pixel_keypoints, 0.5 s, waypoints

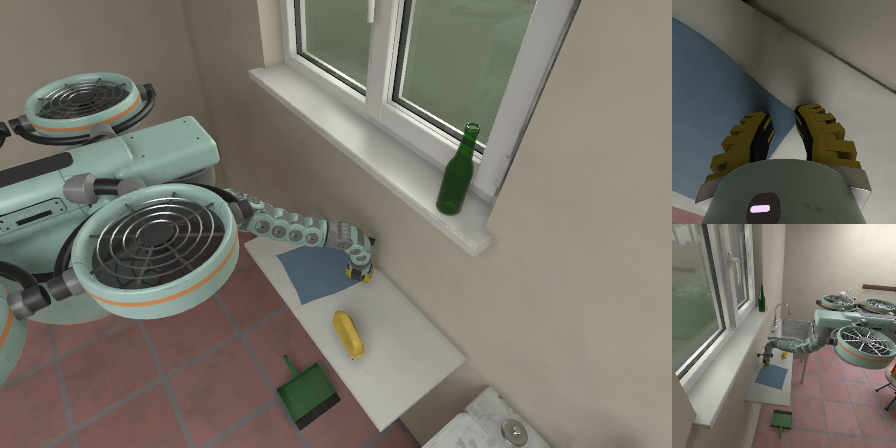R 82 179 1330, 3 56 83, 95 24 -20, 27. Camera 1961, 2 -70 -71

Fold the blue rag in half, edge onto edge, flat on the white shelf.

R523551503517574502528578503
